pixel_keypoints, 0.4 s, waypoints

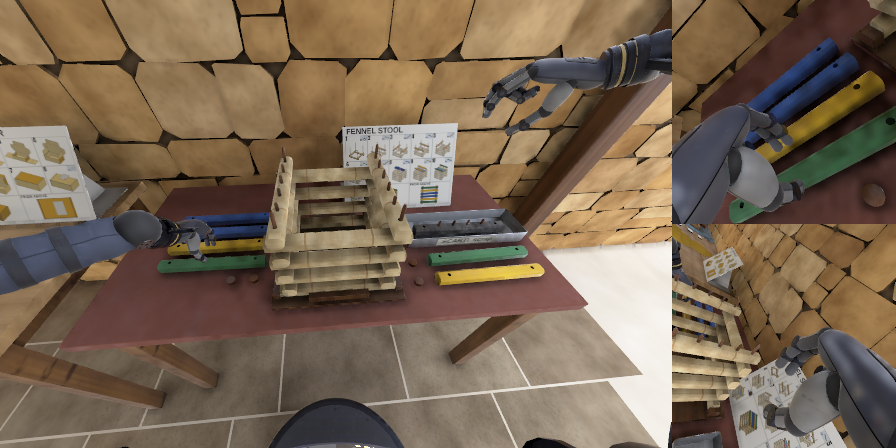R 330 -209 447, -40 48 78, -79 -61 -3, 43, tips 15 18 124, 24 76 125, 7 76 125, -10 40 66, -21 39 59. L -366 74 633, 0 71 71, 8 71 -70, 41, tips 15 -19 124, 24 -75 126, 6 -75 125, -10 -40 66, -21 -39 60. Base. Head -1 45. Camera 569, 0 -71 -71

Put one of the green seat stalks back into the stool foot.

R737247500676359500650327499t500500500i500500500m500500500r500500500l500500500 L359512555373563554379542542t500500500i500499500m500500500r500500500l500500499 B500500500
